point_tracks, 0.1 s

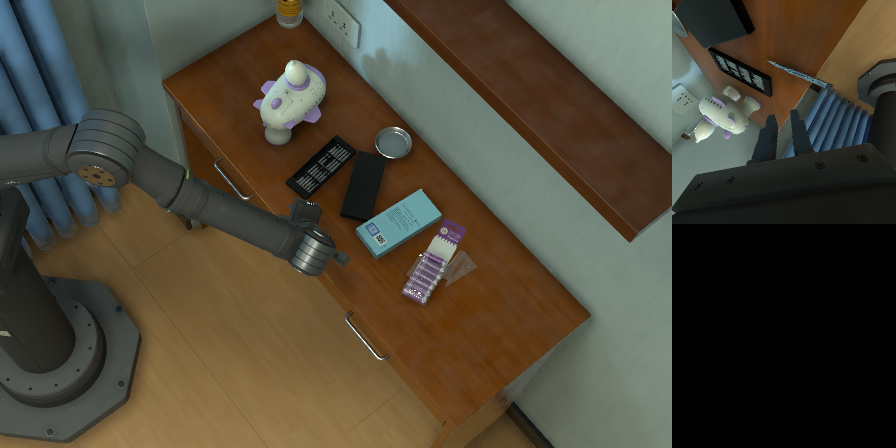R -87 -17 1817, -19 -29 94, -33 92 22, 20. Camera 1701, 4 -45 -89
0: (300.9, 232.7, 1.705)
1: (294.6, 205.2, 1.813)
2: (288.1, 223.8, 1.821)

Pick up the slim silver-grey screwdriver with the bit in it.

0: (285.4, 254.7, 1.703)
1: (289.6, 215.5, 1.799)
2: (276.9, 229.4, 1.813)
